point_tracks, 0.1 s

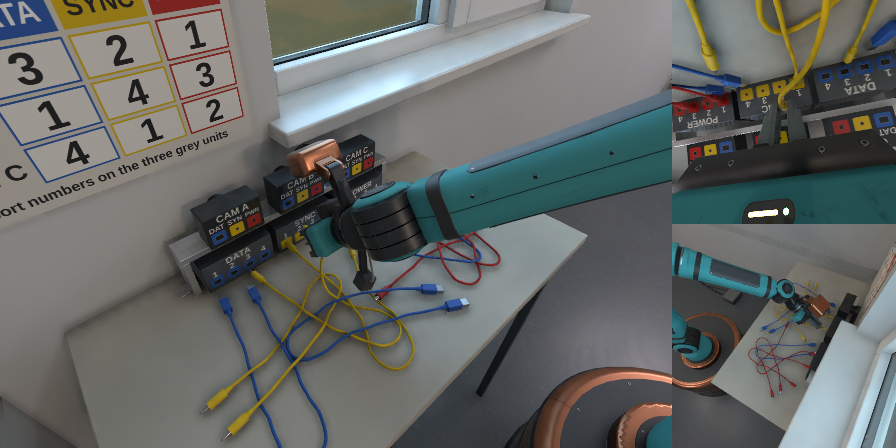R -42 12 643, -50 7 87, -76 44 -47, 11. Camera 506, -3 -75 -66
0: (346.9, 225.7, 0.539)
1: (318.5, 226.1, 0.650)
2: (304.9, 233.7, 0.635)

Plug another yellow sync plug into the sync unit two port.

0: (348.5, 224.4, 0.539)
1: (317.8, 226.4, 0.648)
2: (309.0, 231.4, 0.639)
